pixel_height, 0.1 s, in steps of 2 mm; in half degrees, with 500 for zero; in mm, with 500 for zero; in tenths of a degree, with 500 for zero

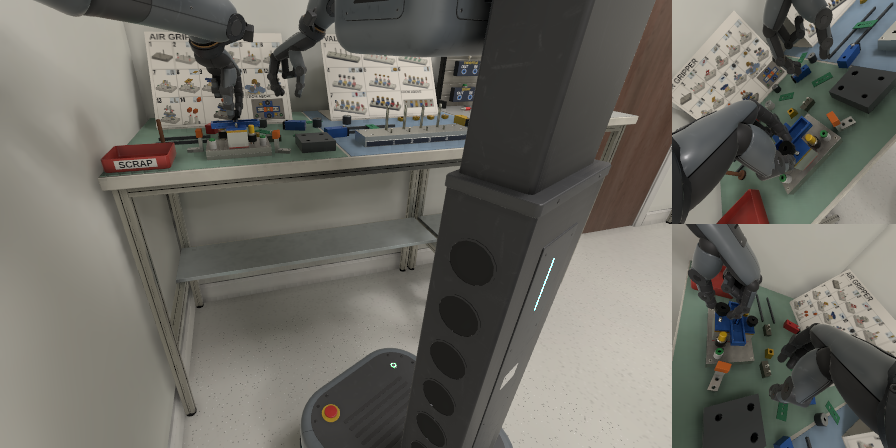R -119 117 914, 0 100 0, -92 0 39, 36, tips 17 20 124, 26 73 125, 6 73 125, -13 40 66. L -233 147 804, 0 100 -1, 4 -1 -100, 8, tips 16 -29 123, 25 -64 124, 6 -45 63, -13 -42 57. Base. Camera 1104, 0 48 88, 100 -1 0

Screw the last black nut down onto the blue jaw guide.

R287089494500500500501t500500500i500500500m500500500r500500500 L232110478501500499492t503486496i499514495m500500501r500500500 B500500500
